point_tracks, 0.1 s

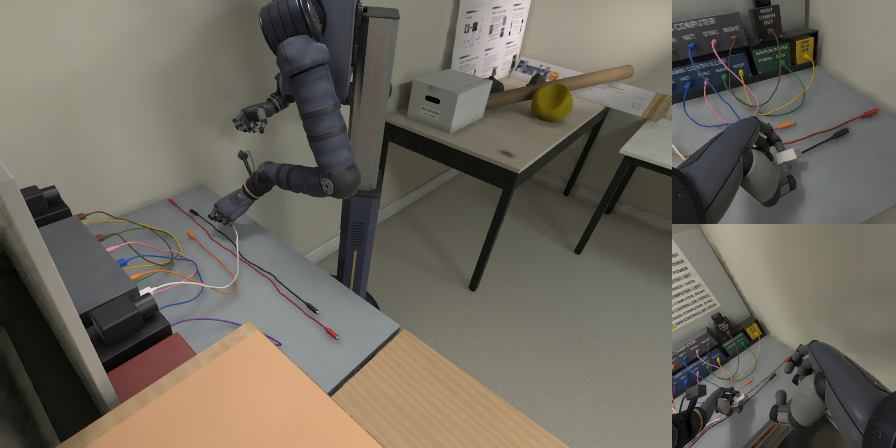R -293 -302 1337, -14 92 -37, -99 -12 7, 15, tips 17 25 106, 18 68 107, 6 44 74, -10 40 66, -21 39 59. L -350 -19 1249, -39 49 78, 70 -38 60, 6, tips 18 -32 107, 18 -61 108, 6 -45 65, -10 -42 59, -21 -41 53. Base. Camera 786, 6 -81 -59
0: (254.3, 102.7, 1.381)
1: (251.8, 132.6, 1.336)
2: (241.5, 131.5, 1.338)
3: (0.017, 0.025, 0.106)
4: (0.018, 0.068, 0.107)
5: (0.006, 0.044, 0.074)
6: (-0.010, 0.040, 0.066)
7: (-0.021, 0.039, 0.059)
10: (229.4, 195.6, 1.156)
11: (225.7, 215.2, 1.257)
12: (218.4, 218.3, 1.242)
13: (0.018, -0.032, 0.107)
14: (0.018, -0.061, 0.108)
15: (0.006, -0.045, 0.065)
16: (-0.010, -0.042, 0.059)
17: (-0.021, -0.041, 0.053)
base: (0.000, 0.000, 0.000)

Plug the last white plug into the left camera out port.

3: (0.018, 0.025, 0.107)
5: (0.006, 0.043, 0.073)
7: (-0.022, 0.039, 0.059)
10: (229.7, 193.6, 1.143)
11: (224.7, 214.0, 1.241)
12: (219.1, 216.5, 1.229)
13: (0.018, -0.035, 0.105)
14: (0.019, -0.056, 0.106)
